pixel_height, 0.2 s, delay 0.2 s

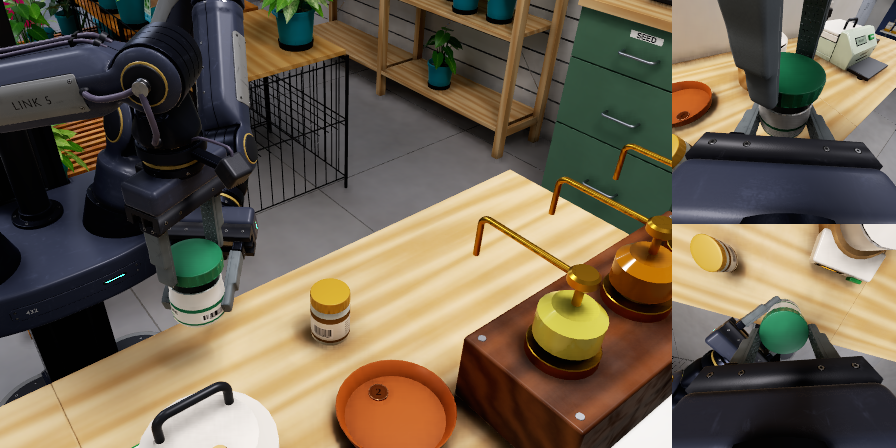R -165 453 554, 0 100 0, -52 0 -86, 68. L -165 521 554, -6 36 -93, -100 0 6, 60. Camera 624, 0 59 80, 100 0 0

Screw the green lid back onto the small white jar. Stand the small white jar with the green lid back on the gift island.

R191260161500500500490 L197298104500500500490
